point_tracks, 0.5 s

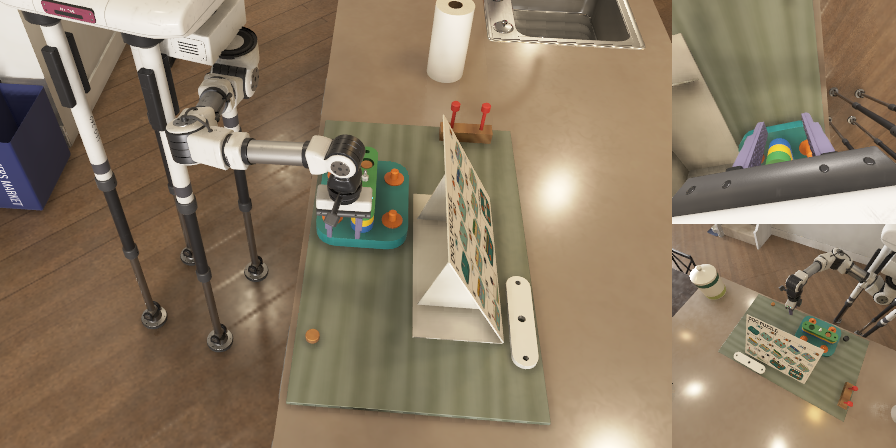R 16 16 1412, 0 65 76, -100 -6 5, 49. Base. Camera 1226, 1 -65 -76
0: (343.5, 192.6, 1.320)
1: (358.6, 231.5, 1.410)
2: (326.7, 229.5, 1.413)
base: (0.000, 0.000, 0.000)

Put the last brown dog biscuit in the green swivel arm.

0: (325.8, 242.9, 1.278)
1: (341.6, 280.0, 1.368)
2: (309.7, 277.8, 1.370)
